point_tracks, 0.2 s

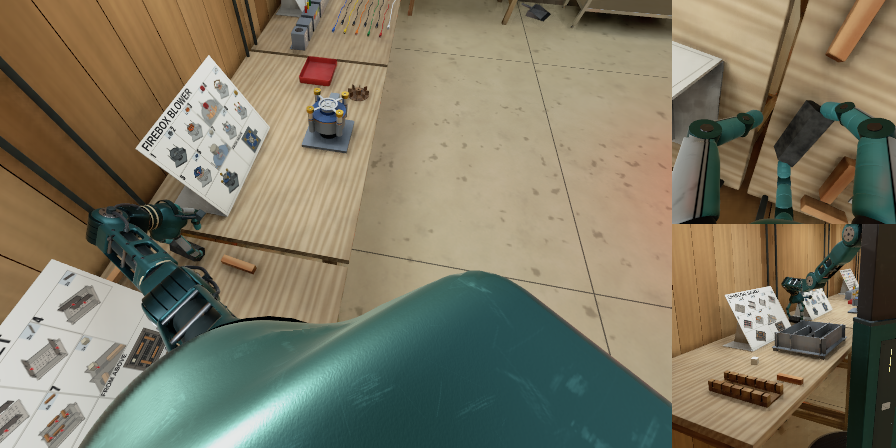R -414 38 809, 6 40 92, -39 85 -35, 83, tips 0 -37 153, 49 28 152, -49 28 153. Base. Camera 769, 0 -52 -86
0: (162.4, 219.2, 0.699)
1: (198.4, 221.1, 0.827)
2: (177.7, 252.9, 0.791)
3: (0.000, -0.037, 0.153)
4: (0.049, 0.028, 0.152)
5: (-0.049, 0.028, 0.153)
base: (0.000, 0.000, 0.000)

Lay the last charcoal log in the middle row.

0: (161.1, 216.9, 0.691)
1: (196.2, 221.5, 0.816)
2: (178.2, 248.9, 0.785)
3: (0.000, -0.036, 0.153)
4: (0.035, 0.020, 0.151)
5: (-0.034, 0.020, 0.152)
